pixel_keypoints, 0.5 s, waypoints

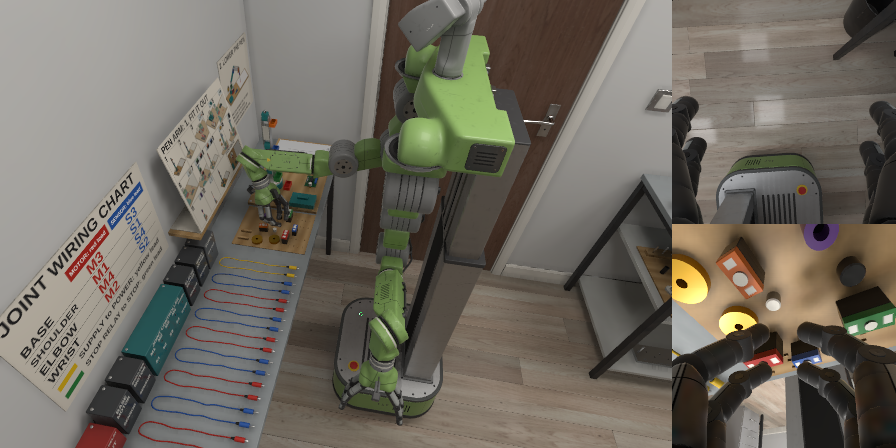R -210 -15 1459, 29 80 53, 53 -60 61, 20, tips 18 -18 147, 18 18 147, -18 18 147, -18 -18 147. L 92 472 1033, -12 90 42, -97 -20 15, 126, tips 18 74 147, 18 -74 147, -18 -74 147, -18 74 147. Base. Camera 1082, 4 -71 -71

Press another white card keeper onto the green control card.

R427455497436502495444490500t500500500i500500500m500500500r500500500 L542720500 B500500500
